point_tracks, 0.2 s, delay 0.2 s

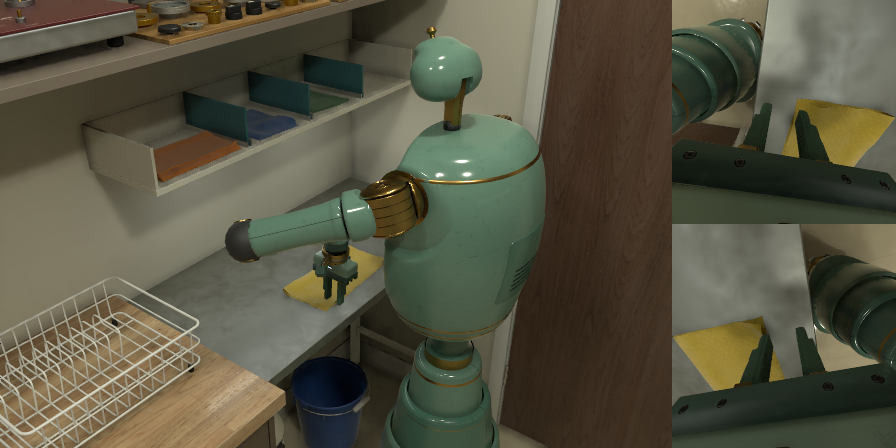R 169 82 1952, -4 86 50, 79 34 -52, 30. L -5 191 1755, -3 86 51, -79 -33 52, 30. Base. Camera 1919, -1 -88 -48
0: (396.6, 215.4, 1.892)
1: (386.0, 248.1, 1.965)
2: (400.2, 254.3, 1.939)
10: (334.5, 257.7, 1.694)
11: (325.7, 292.2, 1.768)
12: (340.8, 299.7, 1.742)
base: (0.000, 0.000, 0.000)

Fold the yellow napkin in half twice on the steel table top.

0: (394.0, 211.8, 1.897)
1: (382.5, 244.9, 1.969)
2: (399.4, 250.7, 1.944)
10: (337.2, 253.8, 1.699)
11: (326.8, 288.6, 1.773)
12: (344.7, 295.8, 1.748)
